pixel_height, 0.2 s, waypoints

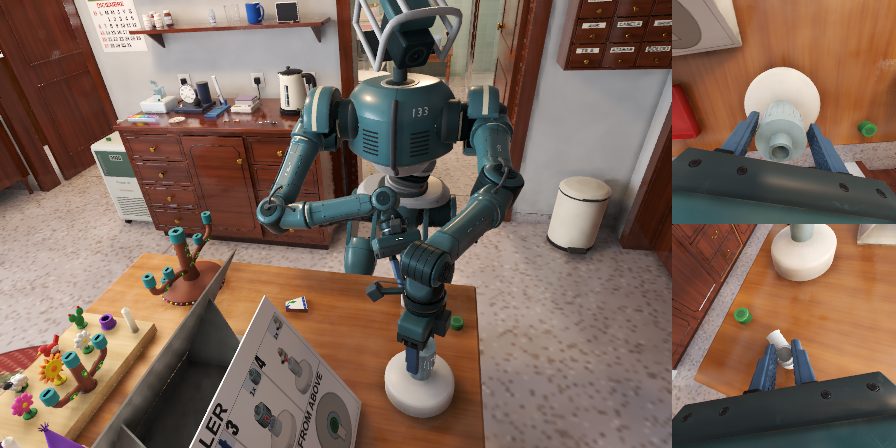R 122 660 724, 18 74 -65, -97 0 -26, 20. L 111 622 498, 0 100 0, 53 0 85, 64. Base. Camera 723, -4 55 83, 100 7 0

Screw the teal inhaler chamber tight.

R407283064500499501480 L419351101500445500501
